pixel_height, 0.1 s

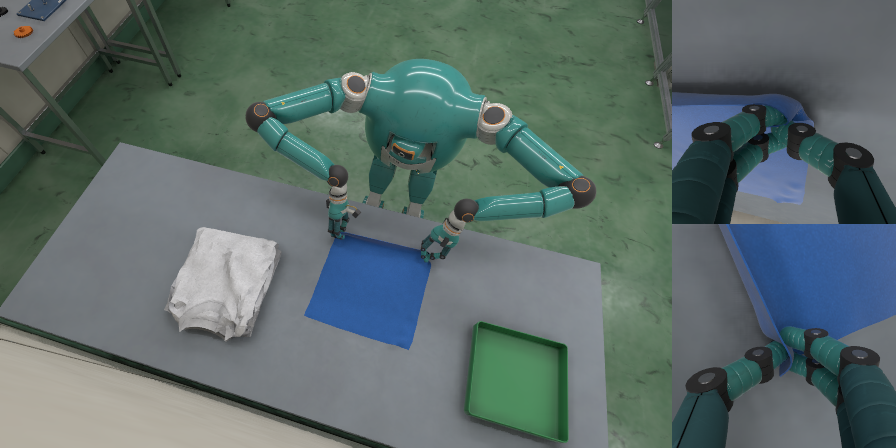R 25 1185 594, 6 91 -41, -53 -32 -79, 0, tips 0 -5 143, 12 5 145, -12 6 145. L 323 1184 506, -32 91 -26, 89 20 -41, 0, tips 0 -1 142, 12 -4 146, -12 -1 144. Base. Camera 1218, 1 88 47, 100 -1 0

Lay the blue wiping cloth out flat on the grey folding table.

R339235031501500500500t500512493i500492496m500490496 L427258032501500500500t500492495i500510495m500507497 B503500500
